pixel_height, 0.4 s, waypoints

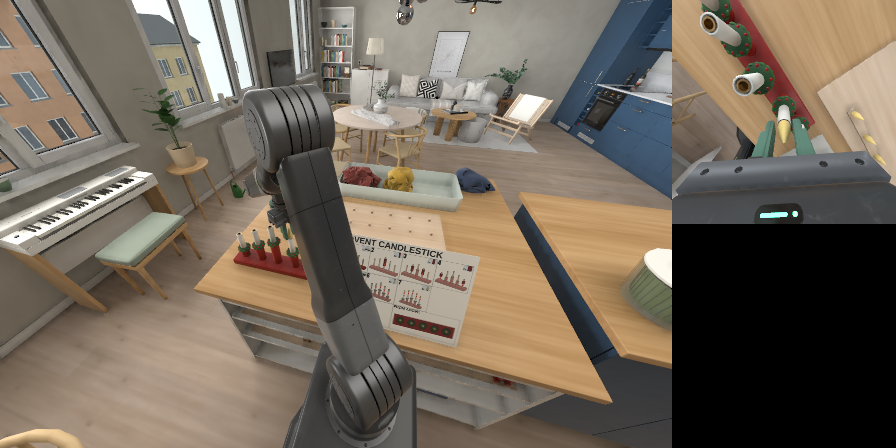R -167 549 596, 0 100 0, 69 0 72, 24. Base. Head 15 40. Camera 755, 0 64 76, 100 0 0

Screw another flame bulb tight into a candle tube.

R289233205500467501500 B500500500 E499500
